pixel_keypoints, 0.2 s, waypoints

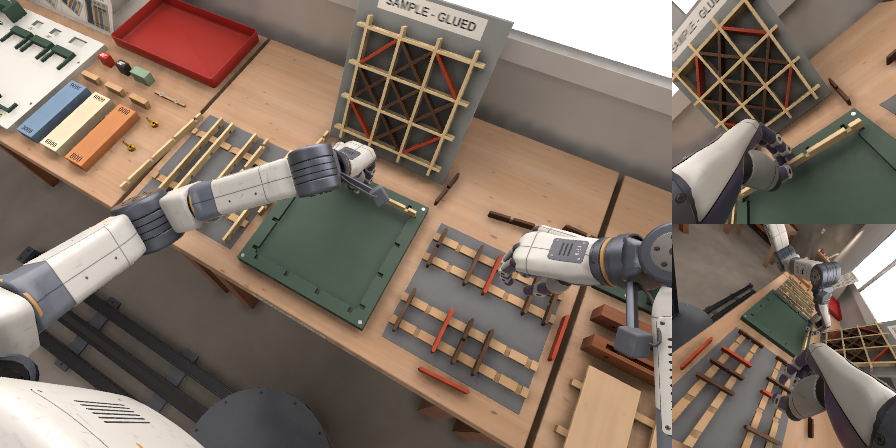R 279 92 612, 5 45 89, -86 -44 27, 7, tips 15 31 124, 16 62 125, 6 44 74, -10 40 66, -21 39 59. L 50 -80 816, 9 40 91, -50 81 -31, 1, tips 15 -38 124, 24 -54 125, 7 -54 125, -10 -41 58, -21 -38 54. Camera 740, -5 -45 -89

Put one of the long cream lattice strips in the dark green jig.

R715543500692596499672581501t500500501i500500500m500500500r500500500l500500500 L520390504521446504525437502t503479491i497511495m499510495r500500499l501500500
